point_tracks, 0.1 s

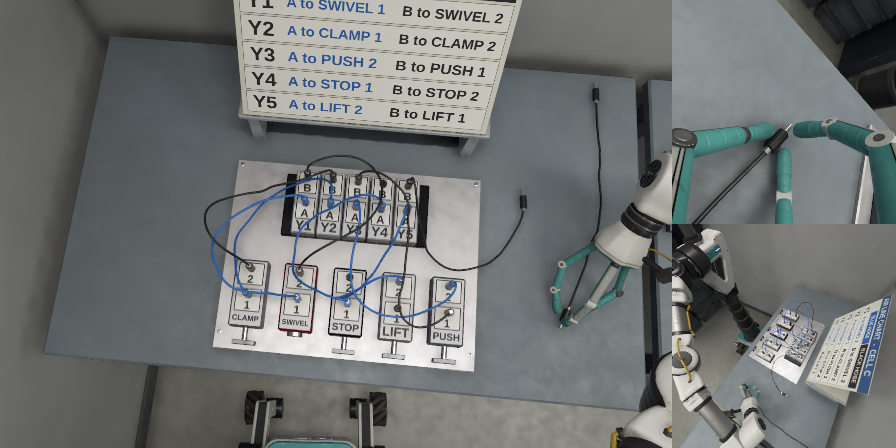R 413 163 1056, -35 78 52, -93 -21 -31, 21, tips 0 -17 199, 14 8 199, -15 8 199. Base. Camera 1083, -1 -24 -97
0: (605.2, 264.6, 0.993)
1: (574.8, 316.1, 1.062)
2: (556.5, 312.4, 1.049)
3: (0.000, -0.017, 0.199)
4: (0.014, 0.008, 0.199)
5: (-0.015, 0.008, 0.199)
base: (0.000, 0.000, 0.000)

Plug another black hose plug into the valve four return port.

0: (604.5, 265.3, 0.998)
1: (573.4, 316.2, 1.066)
2: (556.6, 312.9, 1.055)
3: (0.000, -0.015, 0.199)
4: (0.012, 0.007, 0.199)
5: (-0.013, 0.007, 0.199)
